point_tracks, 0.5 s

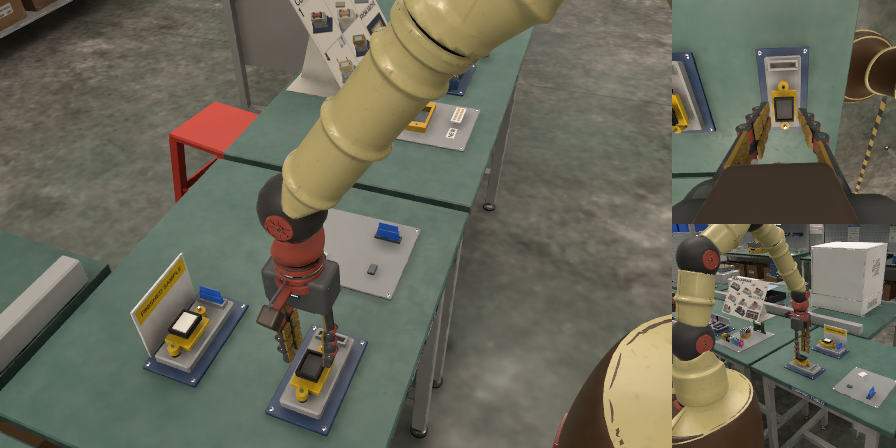R -38 185 831, 4 74 67, 93 22 -30, 45. Camera 792, -4 -74 -67
0: (302.6, 294.9, 0.751)
1: (289.2, 341.7, 0.841)
2: (329.4, 354.5, 0.821)

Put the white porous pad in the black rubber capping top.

0: (305.3, 279.0, 0.756)
1: (293.6, 328.7, 0.845)
2: (330.2, 337.8, 0.829)
